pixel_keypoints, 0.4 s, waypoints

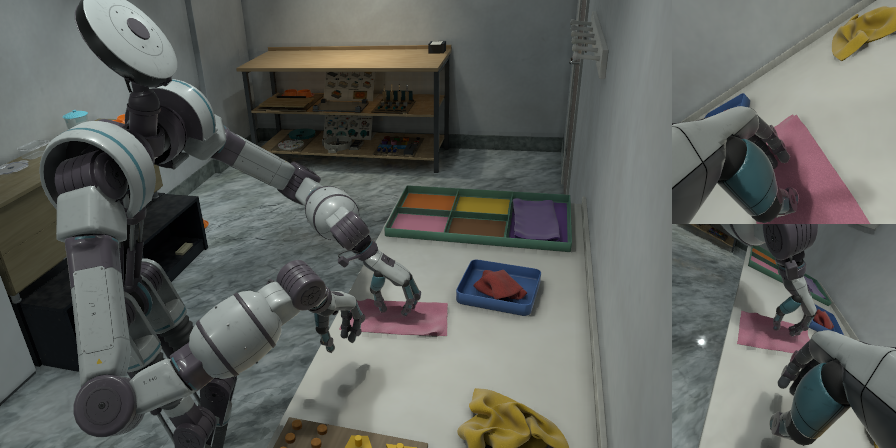R 6 277 1474, 7 89 45, 68 -37 63, 37, tips 21 29 153, 30 87 155, 5 87 155. L 160 231 1692, 7 89 45, -97 -5 24, 40, tips 22 -30 152, 30 -90 154, 6 -92 154. Base. Camera 1024, -7 -89 -45

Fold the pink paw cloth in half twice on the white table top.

R498607500t500500500i500500500m500500500 L555579506545632507569634506t499505502i500498500m500500500 B500500500
